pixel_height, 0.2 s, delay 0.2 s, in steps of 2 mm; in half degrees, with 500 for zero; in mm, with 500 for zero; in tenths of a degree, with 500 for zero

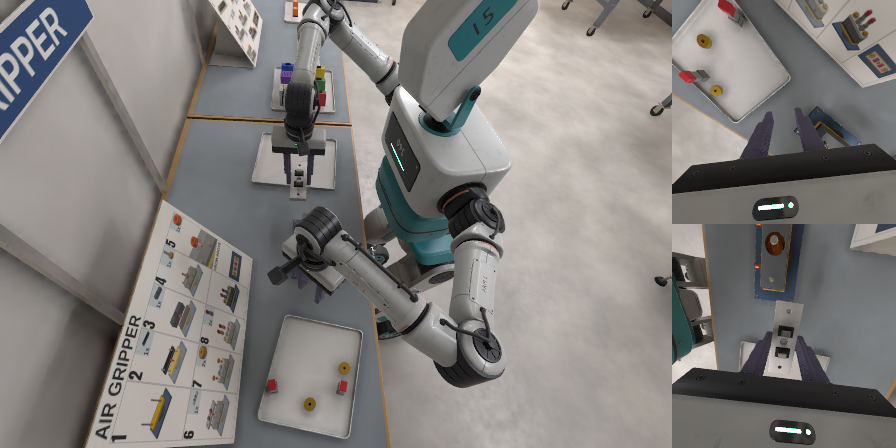R -34 688 610, 0 100 1, -100 0 -2, 44. L 16 698 284, 0 100 1, -76 -1 65, 41. Base. Camera 1676, 9 83 56, 99 -10 0

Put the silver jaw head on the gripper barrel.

R306204503499498500490 L310340477499500500500 B500500500
